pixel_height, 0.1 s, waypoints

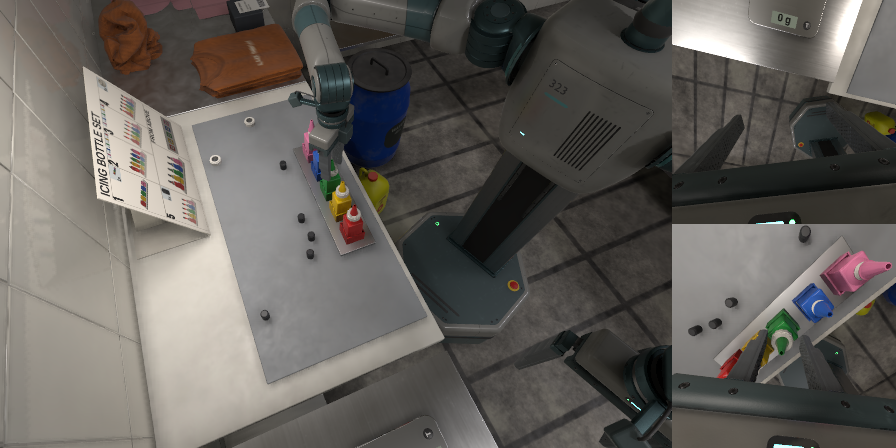R 2 746 587, 0 100 -1, 48 0 88, 50. L 342 579 40, 0 100 0, -69 0 73, 128. Base. Camera 876, 2 87 49, 100 -2 0

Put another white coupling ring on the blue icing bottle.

R327151183500499501500 L565397297500500500500 B500500500
